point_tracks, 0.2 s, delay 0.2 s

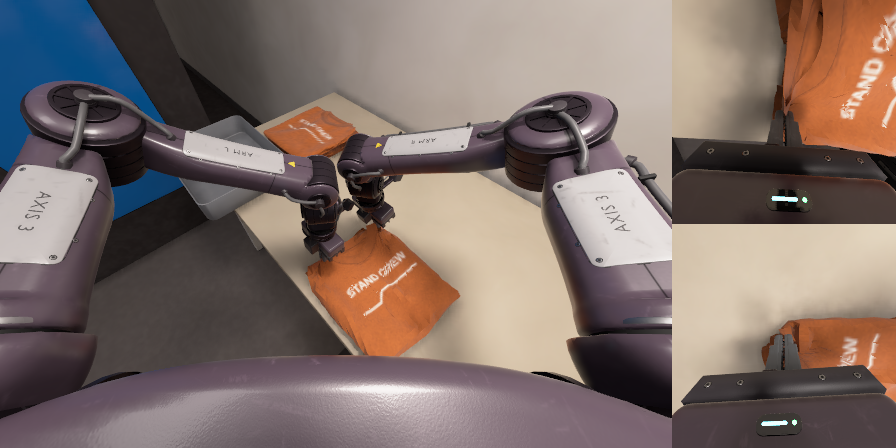R 126 -6 717, 29 42 86, 64 58 -50, 2. L -32 86 658, 1 58 82, 64 62 -45, 2. Base. Head 0 55. Camera 654, -1 -58 -82
0: (370.6, 201.0, 0.614)
1: (374.5, 219.0, 0.722)
2: (379.8, 223.3, 0.711)
10: (321.1, 230.1, 0.560)
11: (325.9, 257.2, 0.653)
12: (320.9, 251.7, 0.663)
base: (0.000, 0.000, 0.000)
head: (0.000, 0.961)

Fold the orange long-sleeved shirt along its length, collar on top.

0: (371.3, 200.1, 0.609)
1: (375.3, 218.7, 0.717)
2: (380.2, 222.6, 0.707)
10: (321.3, 229.3, 0.555)
11: (326.2, 256.7, 0.648)
12: (321.5, 251.5, 0.658)
